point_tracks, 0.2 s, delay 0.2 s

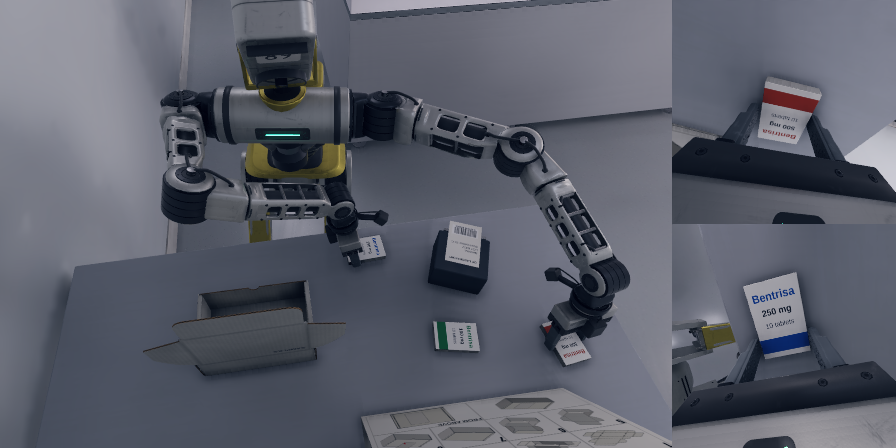R 41 63 1019, 19 53 83, 20 81 -56, 66. L 498 249 894, 5 73 69, 96 -22 17, 68. Base. Camera 887, 1 -57 -82
0: (343.5, 222.8, 0.919)
1: (348.0, 234.3, 1.043)
2: (355.7, 263.6, 0.995)
10: (585.3, 305.3, 0.812)
11: (582.5, 332.5, 0.902)
12: (547.2, 343.4, 0.887)
base: (0.000, 0.000, 0.000)

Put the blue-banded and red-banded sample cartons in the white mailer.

0: (343.4, 222.9, 0.919)
1: (348.2, 235.3, 1.041)
2: (355.4, 262.5, 0.996)
10: (585.3, 305.2, 0.812)
11: (581.3, 332.8, 0.902)
12: (548.5, 343.0, 0.888)
